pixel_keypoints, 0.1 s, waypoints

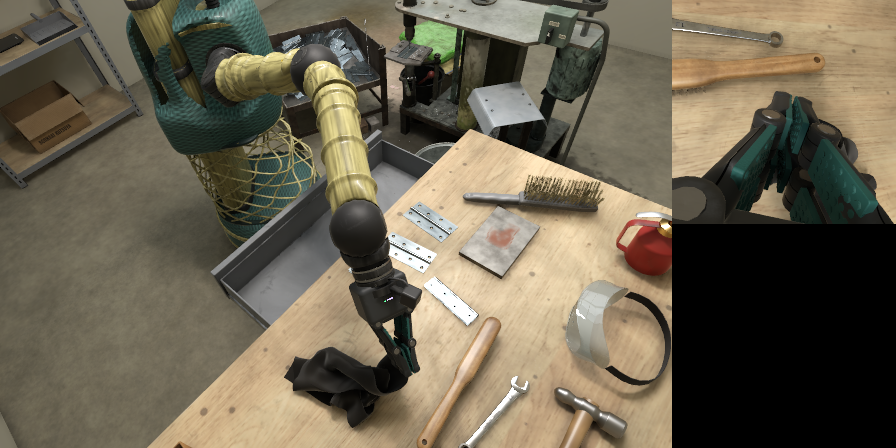R 109 220 686, 33 92 19, -89 37 -25, 2. Camera 1673, -13 -62 -77

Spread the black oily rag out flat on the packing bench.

R573592509596687511586693513
